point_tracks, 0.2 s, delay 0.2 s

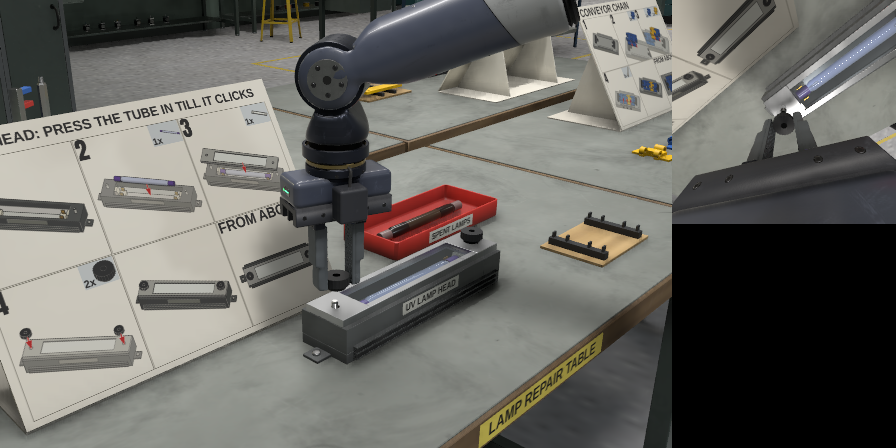R 1 56 858, 1 93 37, 91 -16 39, 28. Base. Camera 1316, 0 -93 -37
0: (334.8, 170.2, 0.814)
1: (315.5, 277.6, 0.849)
2: (355.0, 269.5, 0.868)
base: (0.000, 0.000, 0.000)

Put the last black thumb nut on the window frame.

0: (334.4, 182.0, 0.822)
1: (326.7, 285.8, 0.862)
2: (342.0, 281.5, 0.872)
